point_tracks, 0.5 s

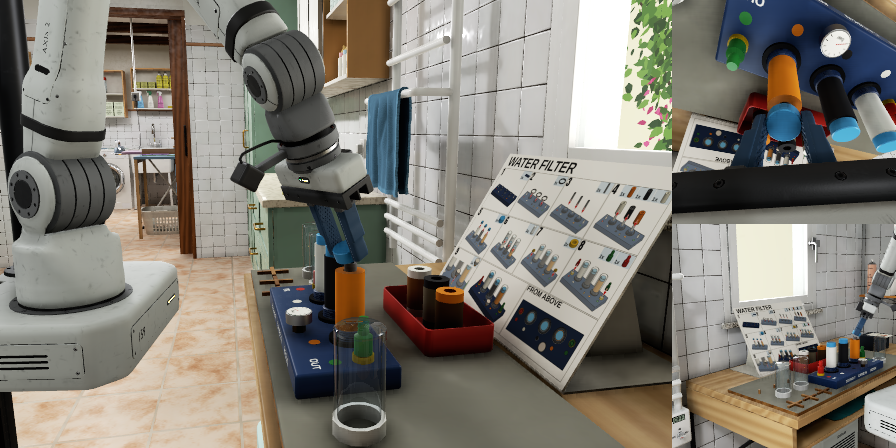R 13 28 644, 30 84 44, -67 -14 73, 33. Base. Camera 309, 0 -98 -18
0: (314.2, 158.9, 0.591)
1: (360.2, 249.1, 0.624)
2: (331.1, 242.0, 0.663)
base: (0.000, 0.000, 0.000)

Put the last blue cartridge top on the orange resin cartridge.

0: (315.4, 165.5, 0.594)
1: (357.9, 254.1, 0.631)
2: (334.8, 248.3, 0.662)
